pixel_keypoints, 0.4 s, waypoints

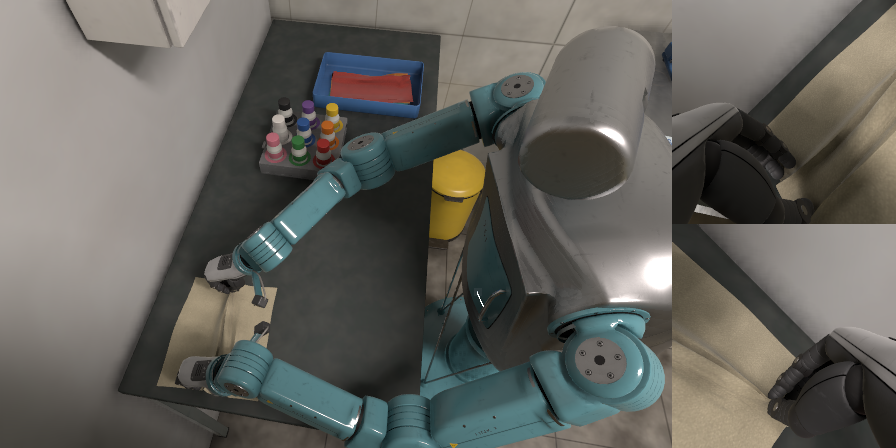R -224 140 927, 2 52 85, -98 -14 10, 0, tips 16 48 122, 20 59 125, 5 60 123. L -245 308 837, -2 56 83, 99 12 -5, 33, tips 16 -23 124, 21 -71 125, 4 -71 125. Base. Camera 885, 0 -54 -84

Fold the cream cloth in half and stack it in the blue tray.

R383558500t502513494i500487496m500499500 L361707504385736504366731503t500488497i500509498m500505498
